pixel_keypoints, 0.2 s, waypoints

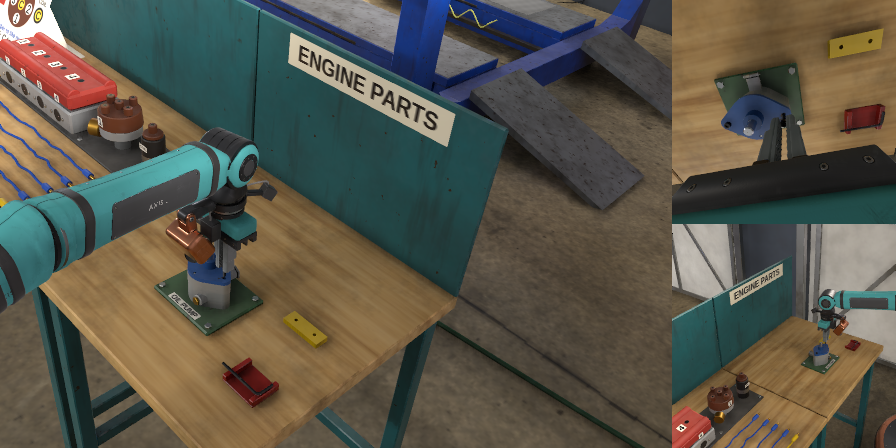R -203 71 1225, -11 80 59, 75 46 -48, 8. Camera 930, 11 -79 -60

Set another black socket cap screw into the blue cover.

R390482504385556502392565505
